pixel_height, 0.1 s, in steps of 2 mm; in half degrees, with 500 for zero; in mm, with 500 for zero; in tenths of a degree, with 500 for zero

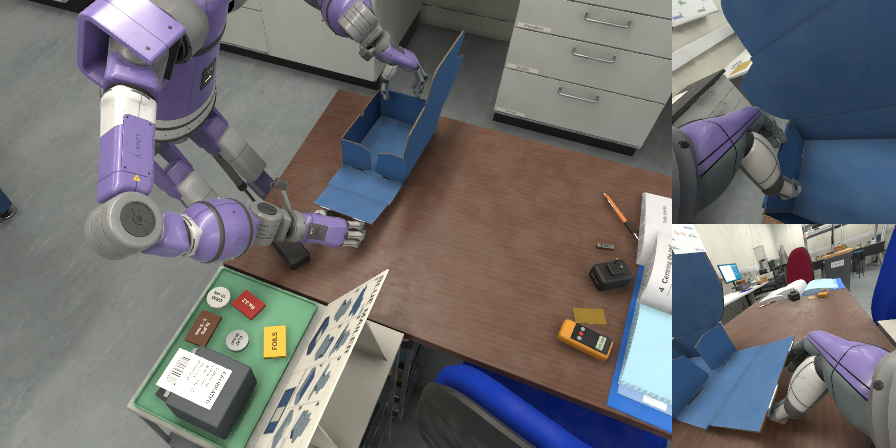R -25 995 750, 32 67 67, 90 1 -44, 62, tips 15 9 125, 21 85 125, 4 85 126, -13 86 121. L 124 918 1080, 0 99 -11, -99 -1 -15, 62, tips 15 -9 124, 21 -86 126, 4 -85 125, -13 -86 122. Base. Camera 1771, -3 80 60, 100 4 0

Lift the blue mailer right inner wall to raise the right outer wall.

R343219388500500500501t500500500i500500500m500500500r500500500 L399097427505518499525t500514500i500488500m500487500r500488500 B500500500
